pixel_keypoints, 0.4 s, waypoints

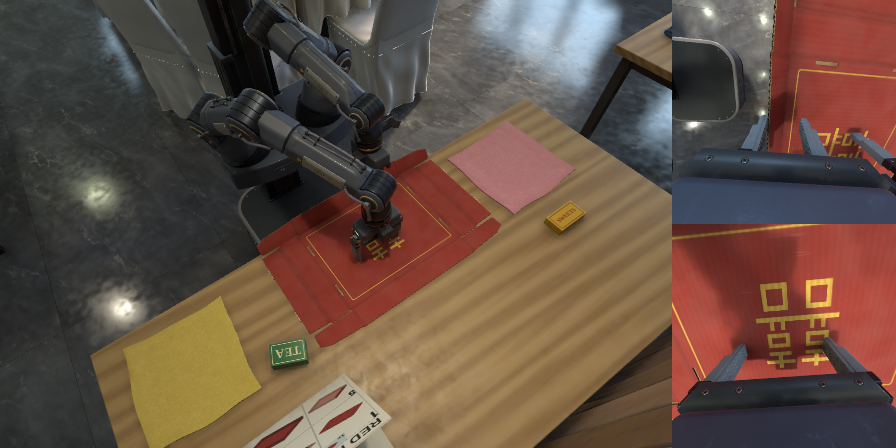R 104 52 1050, 8 55 83, 83 -50 25, 110. L 101 -122 1124, 14 62 77, 53 61 -58, 44. Base. Camera 1706, -8 -55 -83

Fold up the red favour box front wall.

R539495513518553511560513513 L539390480549448484536431480 B500500500
